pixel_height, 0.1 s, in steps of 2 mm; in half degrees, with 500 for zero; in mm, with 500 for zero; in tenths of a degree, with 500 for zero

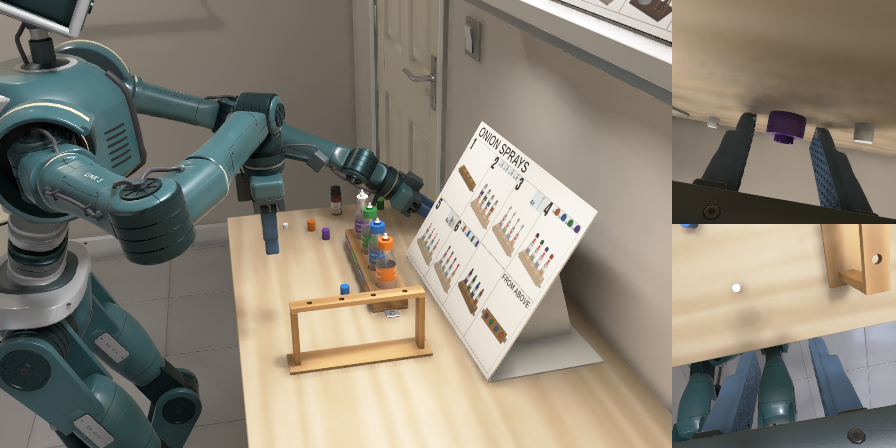R -126 545 1074, 0 100 0, 17 0 -99, 39. L 195 707 1475, 81 59 0, 0 0 100, 43. Base. Camera 1575, -2 44 90, 100 4 0

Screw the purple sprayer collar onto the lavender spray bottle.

R270239515 L439215434500500500463 B500500500
